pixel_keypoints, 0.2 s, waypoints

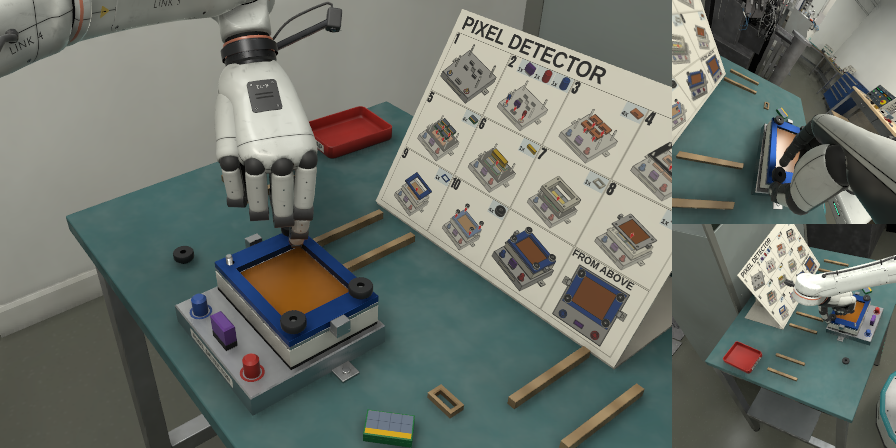R -55 -4 882, 2 81 59, 26 57 -78, 16, tips 21 40 177, 22 93 178, 9 61 105, -14 57 94, -30 56 85. Base. Camera 611, -2 -81 -59

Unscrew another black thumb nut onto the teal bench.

R449365500453483497458503504t500505500i500494500m500500500r500500500l500500500 B500500500
